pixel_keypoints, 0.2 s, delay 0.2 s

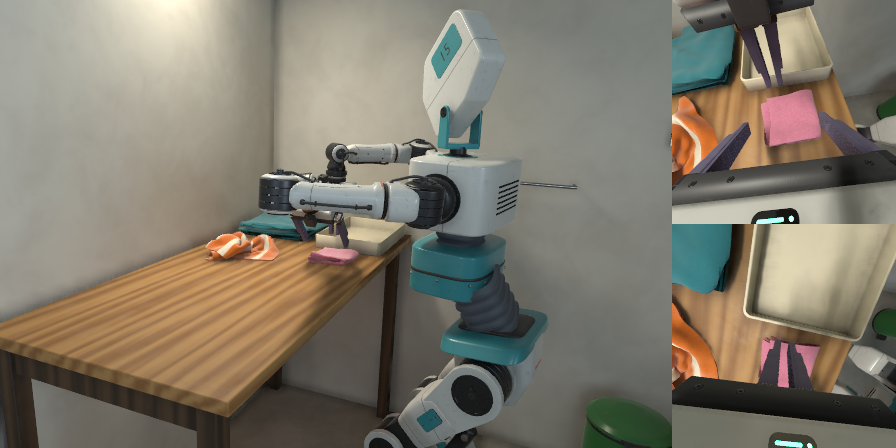R -4 22 1689, -3 97 24, 95 10 -28, 13. L -34 49 1590, 21 61 77, 93 12 -36, 128. Base. Camera 1290, 4 -97 -23

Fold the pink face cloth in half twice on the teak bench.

R498458499494510498501510499 L485493525516529526474520526
